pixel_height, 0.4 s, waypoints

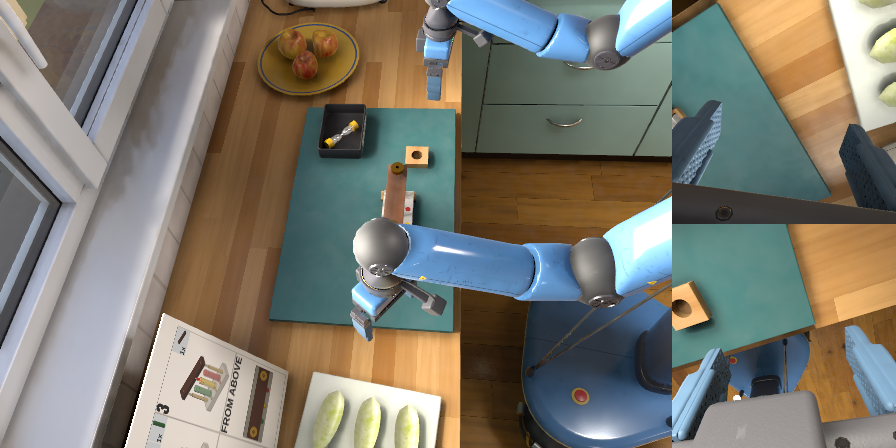R 120 919 925, 0 100 0, 26 0 97, 94. L -16 906 383, 0 100 0, -71 0 -70, 94. Camera 1066, -9 85 52, 99 11 0

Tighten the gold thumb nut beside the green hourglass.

done
